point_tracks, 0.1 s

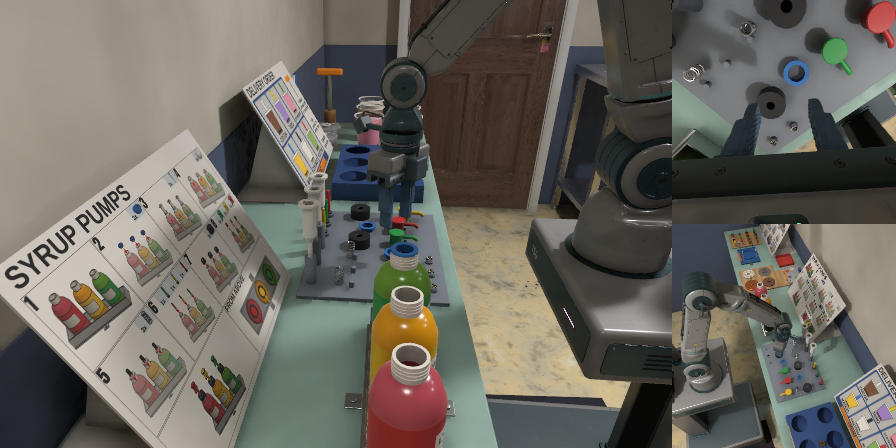R 104 -15 831, 0 90 44, 68 -32 66, 46. Camera 1265, 0 -89 -45
0: (398.9, 147.4, 0.779)
1: (383.3, 220.4, 0.810)
2: (406.0, 208.5, 0.853)

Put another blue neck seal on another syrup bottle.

0: (397.4, 166.0, 0.813)
1: (381.0, 234.5, 0.848)
2: (405.8, 223.3, 0.887)
